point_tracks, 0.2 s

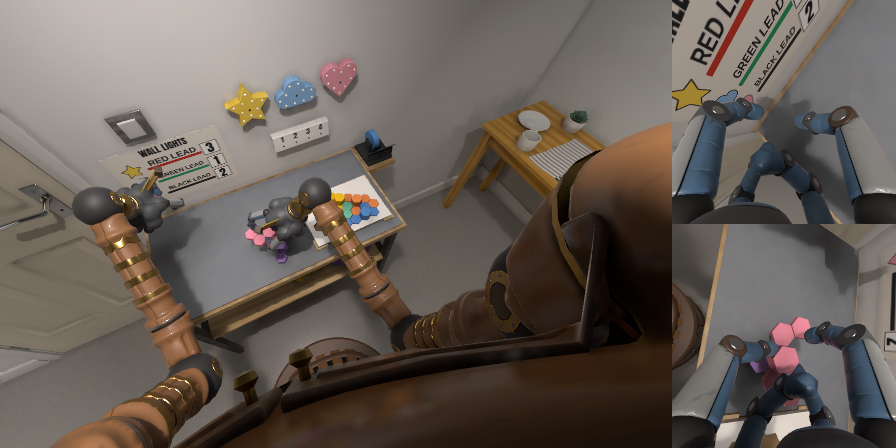R -210 27 904, -56 36 75, 10 -87 49, 32, tips 0 -26 179, 52 0 179, 0 25 179, 26 0 113. L -534 -45 859, -16 -3 99, 96 -25 14, 50, tips 0 35 179, 52 0 179, 0 -35 179, 26 0 113. Base. Camera 915, 0 -50 -87
0: (285.8, 217.6, 0.814)
1: (268.1, 238.6, 0.891)
2: (271.5, 224.5, 0.917)
3: (0.000, -0.026, 0.179)
4: (0.052, 0.000, 0.179)
5: (0.000, 0.025, 0.179)
6: (0.026, 0.000, 0.113)
10: (139.6, 207.5, 0.740)
11: (172.3, 205.6, 0.864)
12: (148.4, 211.2, 0.854)
13: (0.000, 0.035, 0.179)
14: (0.052, 0.000, 0.179)
15: (0.000, -0.035, 0.179)
16: (0.026, 0.000, 0.113)
base: (0.000, 0.000, 0.000)

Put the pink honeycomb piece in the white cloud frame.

0: (288.8, 218.6, 0.813)
1: (271.4, 234.3, 0.899)
2: (275.6, 224.5, 0.917)
3: (0.000, -0.017, 0.174)
4: (0.053, 0.000, 0.179)
5: (-0.001, 0.014, 0.174)
6: (0.026, 0.000, 0.114)
10: (139.5, 207.5, 0.740)
11: (172.3, 205.6, 0.864)
12: (148.2, 211.3, 0.853)
